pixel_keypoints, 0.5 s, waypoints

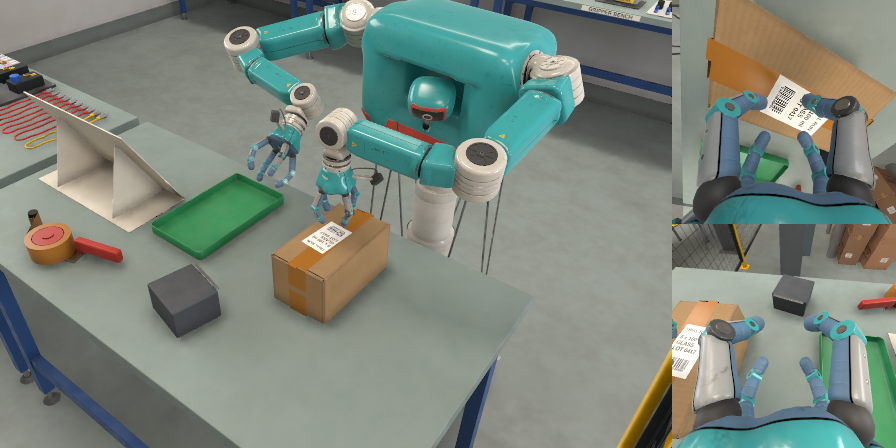R -163 -116 1369, -43 85 -30, -45 8 89, 60, tips 0 -36 123, 37 0 123, 0 37 123, -37 0 123. L -2 -23 1311, -2 79 61, 56 52 -65, 53, tips 0 34 123, 33 0 123, 0 -33 123, -32 0 123. Base. Camera 969, 1 -79 -61

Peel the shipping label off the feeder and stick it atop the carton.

R453363500436420497424428502t500500500i500500500m500500500r500500500 L543409427552496428528467434t500503500i504500500m500496500r496500500 B500500500
